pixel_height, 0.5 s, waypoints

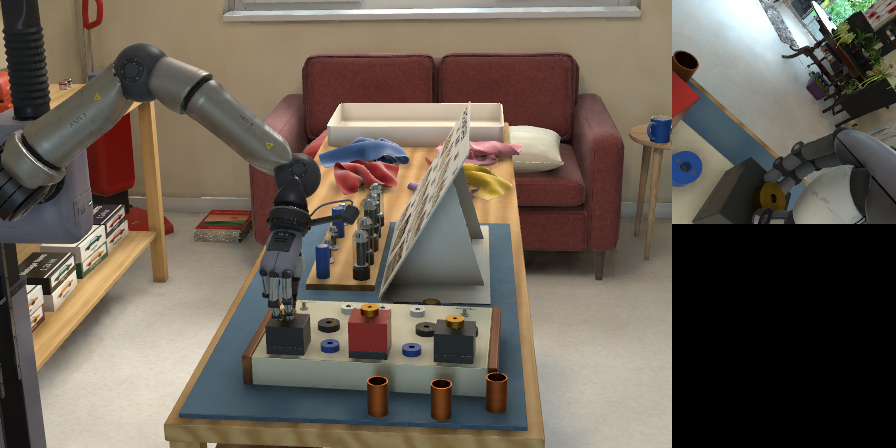R -87 605 1428, 0 100 -2, -30 -2 -95, 19, tips 10 21 104, 20 51 105, 5 54 105, -8 36 47. Base. Camera 718, -1 31 95, 100 3 0

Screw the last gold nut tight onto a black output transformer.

R286309113501559501485t504511498i500499499m500495498r499501500 B500500500
